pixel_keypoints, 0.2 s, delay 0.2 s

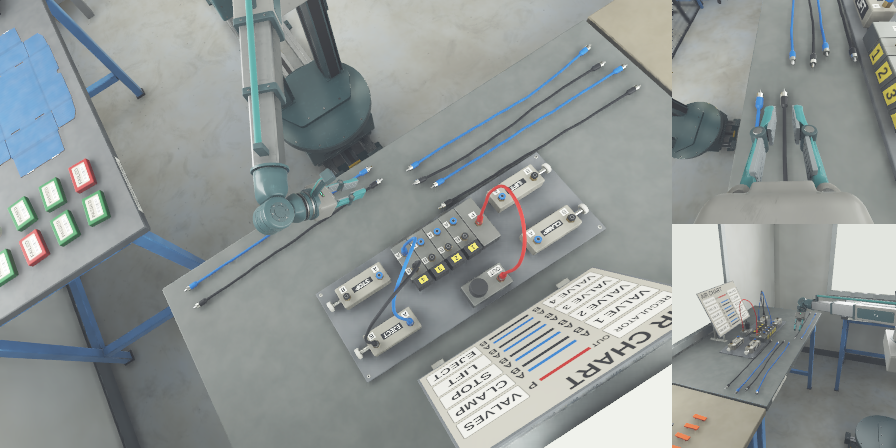R 45 -83 1106, 78 -29 56, 55 75 -36, 21. Base. Camera 1066, -19 -31 -93

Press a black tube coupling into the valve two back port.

R494456520528428518538446518 B500500500
